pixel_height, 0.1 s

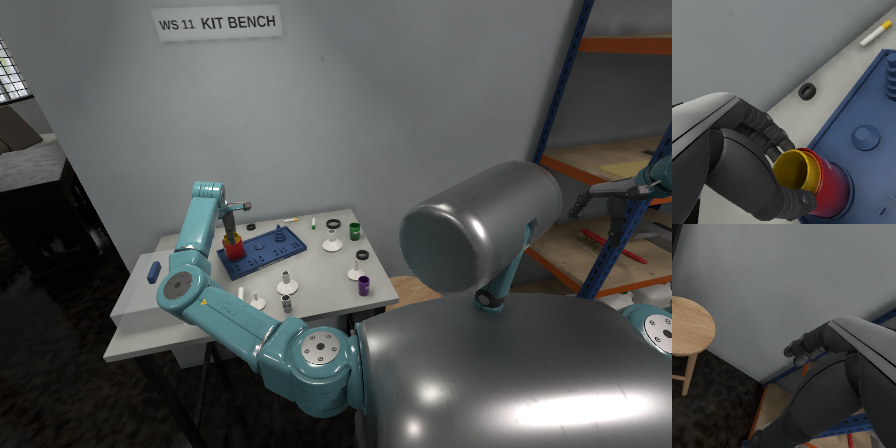R 570 393 573, 0 100 0, -7 0 100, 96, tips 15 -12 123, 21 106 124, 4 106 125. L -353 523 784, 0 100 0, 32 0 -95, 42, tips 15 -16 125, 21 -72 126, 4 -72 126. Base. Camera 616, -2 53 85, 100 4 0

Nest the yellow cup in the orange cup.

L231234092500500500504t500502500i500497500m500497500 B500500500
